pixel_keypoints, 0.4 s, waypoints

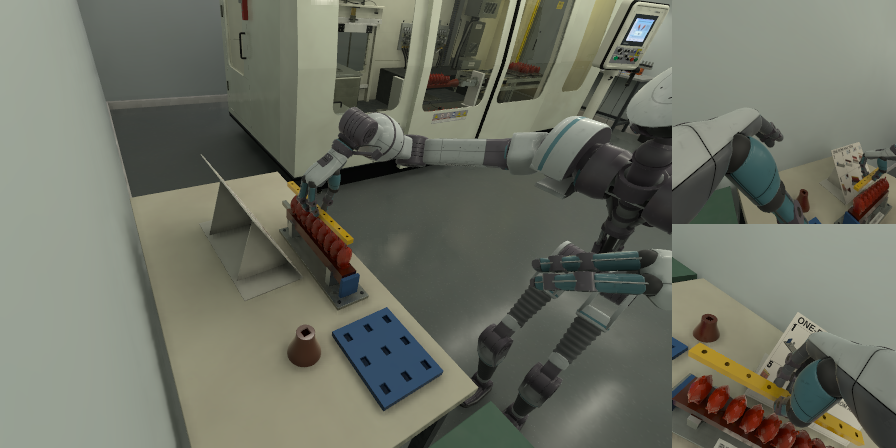R -50 -47 998, -11 81 58, -85 23 -48, 13, tips 21 40 153, 35 73 155, 8 74 154. L 336 77 488, -54 15 83, 83 21 51, 119, tips 21 14 152, 30 -130 154, 6 -130 154. Base. Camera 769, 9 -81 -58

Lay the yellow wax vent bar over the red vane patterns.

R489419536489471530484473537t506537484i495480491m499482491 L849577500756587500709570500 B500500500
